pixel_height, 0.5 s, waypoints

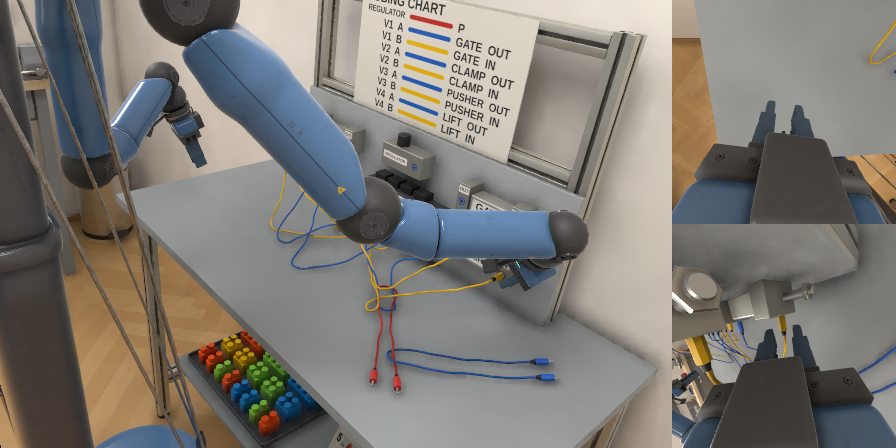R 368 585 923, -9 76 64, 51 59 -62, 25. L -306 574 1355, 30 94 17, 48 0 -88, 25. Base. Camera 702, 4 48 88, 100 -8 0

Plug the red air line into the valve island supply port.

R516252188490542495504 L197158128 B500500500
